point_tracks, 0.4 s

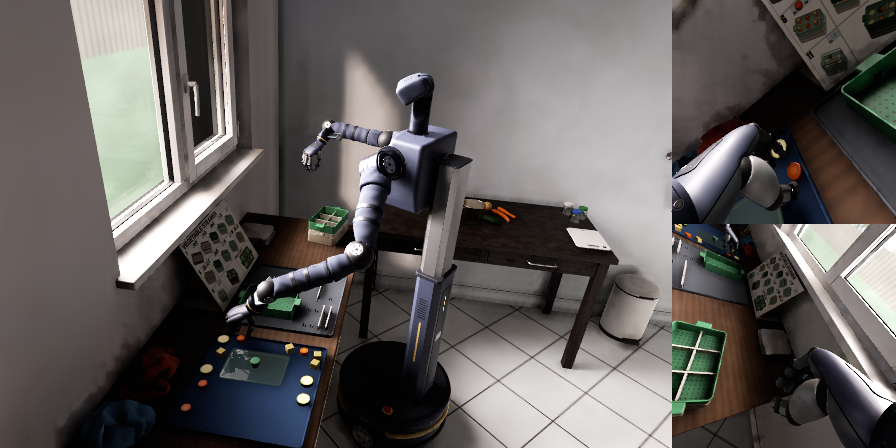R -113 -275 2359, -5 89 45, -77 25 -59, 14, tips 15 32 125, 21 61 125, 4 61 126, -12 62 122, -28 63 109. L -325 369 1611, -5 89 46, 99 12 -13, 23, tips 15 -20 124, 15 -73 126, 6 -43 74, -10 -40 66, -21 -39 60. Base. Camera 1119, 5 -89 -45
0: (313.0, 144.7, 2.304)
1: (315.0, 167.2, 2.368)
2: (309.6, 168.5, 2.349)
3: (0.015, 0.032, 0.125)
4: (0.021, 0.061, 0.125)
5: (0.004, 0.061, 0.126)
6: (-0.012, 0.062, 0.122)
7: (-0.028, 0.063, 0.109)
10: (238.0, 302.7, 1.556)
11: (245.7, 332.2, 1.608)
12: (233.5, 330.4, 1.614)
13: (0.015, -0.020, 0.124)
14: (0.015, -0.073, 0.126)
15: (0.006, -0.043, 0.074)
16: (-0.010, -0.040, 0.066)
17: (-0.021, -0.039, 0.060)
base: (0.000, 0.000, 0.000)

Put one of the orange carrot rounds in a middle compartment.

0: (312.9, 144.7, 2.304)
1: (314.9, 167.3, 2.368)
2: (309.5, 168.5, 2.349)
3: (0.015, 0.033, 0.124)
6: (-0.012, 0.061, 0.122)
10: (238.2, 308.0, 1.566)
11: (245.8, 337.1, 1.618)
12: (233.8, 335.3, 1.623)
14: (0.015, -0.073, 0.125)
16: (-0.010, -0.040, 0.065)
